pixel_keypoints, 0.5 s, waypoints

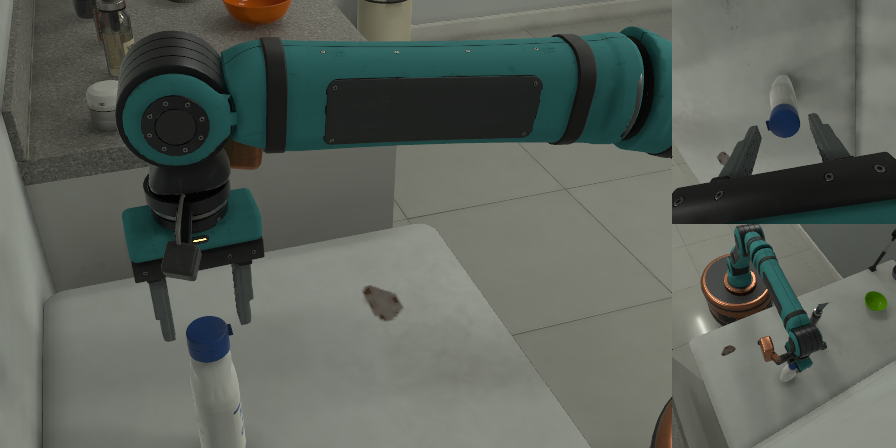R -122 87 698, 0 81 58, -95 19 -25, 60. Camera 1459, 0 -81 -59

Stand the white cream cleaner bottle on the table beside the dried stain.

R359508519414647516331674518
